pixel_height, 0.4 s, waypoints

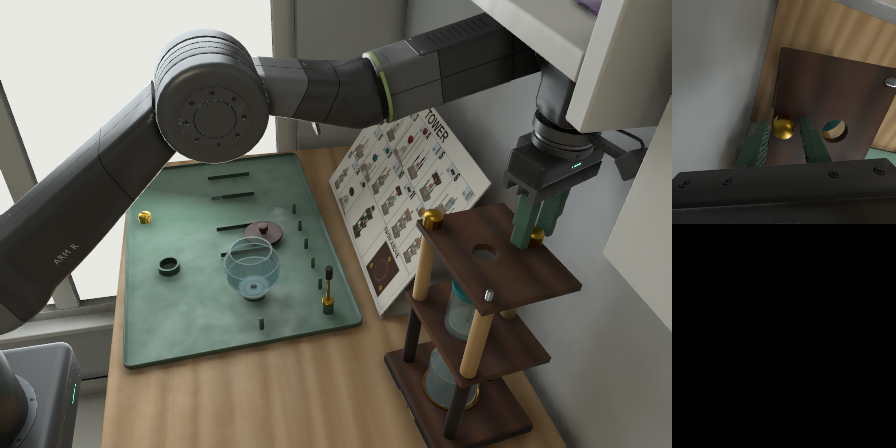R 252 426 529, 0 100 -1, -83 0 -56, 35. Base. Camera 734, 2 62 78, 100 -3 0

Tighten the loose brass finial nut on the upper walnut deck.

R533230308500477500465 B500500500
